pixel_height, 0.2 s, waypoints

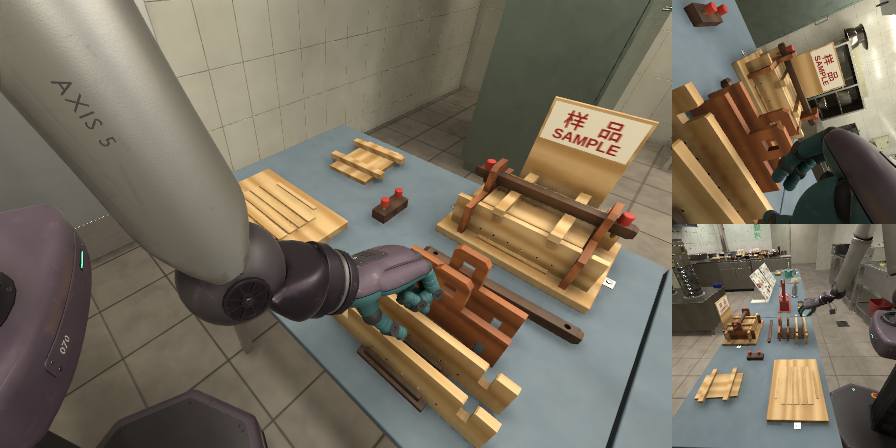R 88 343 214, 50 85 -16, 61 -21 76, 26, tips 15 26 125, 23 68 126, 6 68 126, -10 40 66, -21 39 60. Base. Camera 487, 0 67 74, 100 0 0

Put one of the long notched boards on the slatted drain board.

R405314145500501501499t500500500i500500499m500500500r500500499l500500500 B499501499
